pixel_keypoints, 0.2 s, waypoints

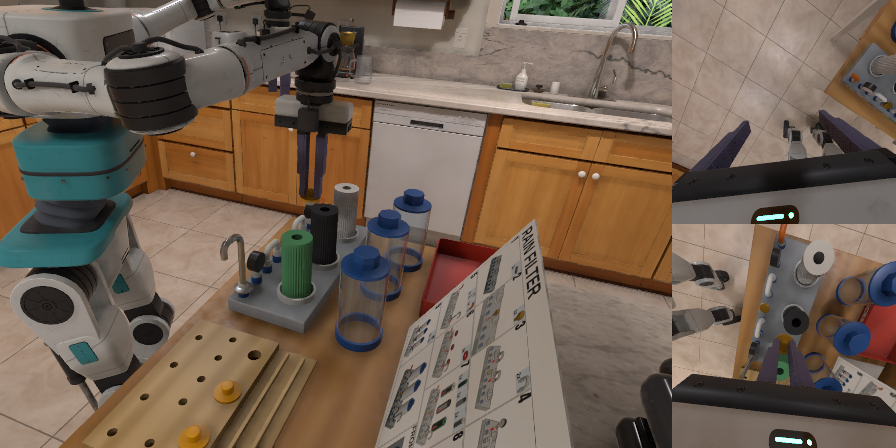R -48 -66 807, -7 88 47, 97 17 -17, 16. L -158 -363 1172, -5 88 47, 35 46 -82, 128. Base. Camera 536, 5 -88 -47

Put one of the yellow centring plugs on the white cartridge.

R490347559482434554492436557 L441233500449311500436295500 B500500500
